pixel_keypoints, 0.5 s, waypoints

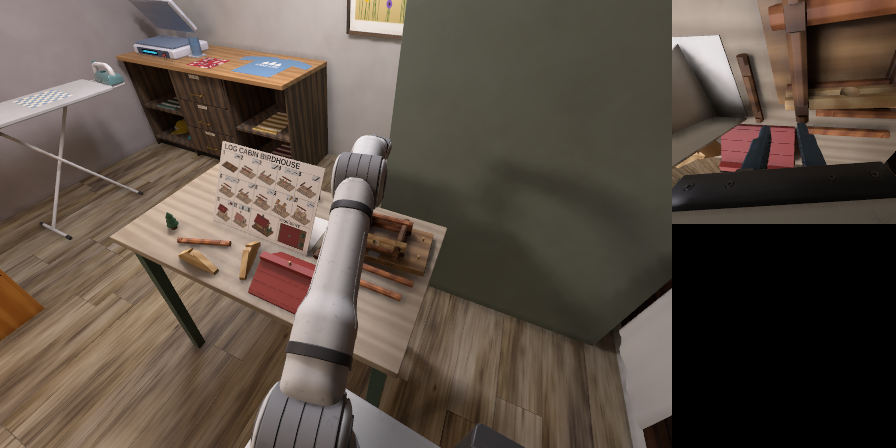R 58 -29 1002, -29 87 41, 89 40 -21, 31. Base. Head -59 42. Camera 793, 0 -74 -67

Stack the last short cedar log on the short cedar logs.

R504461585488503582501511583 B500500500
